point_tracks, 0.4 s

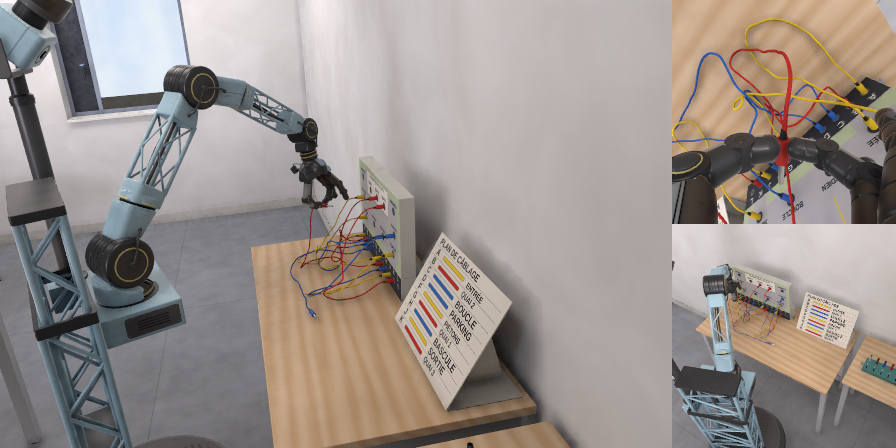R -48 -68 1958, 24 90 35, 64 -42 64, 5, tips 0 -16 158, 30 100 174, 0 13 161, -30 95 176. Base. Camera 888, -7 -93 -37
0: (313.0, 172.8, 1.916)
1: (319.3, 205.6, 1.950)
2: (323.9, 202.7, 1.966)
3: (0.000, -0.016, 0.158)
4: (0.030, 0.100, 0.174)
5: (0.000, 0.013, 0.161)
6: (-0.030, 0.095, 0.176)
base: (0.000, 0.000, 0.000)

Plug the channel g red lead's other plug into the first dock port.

0: (331.4, 165.8, 1.899)
1: (339.3, 197.6, 1.943)
2: (339.8, 195.2, 1.960)
3: (0.000, -0.003, 0.151)
4: (0.030, 0.094, 0.176)
5: (0.000, -0.008, 0.147)
6: (-0.030, 0.094, 0.176)
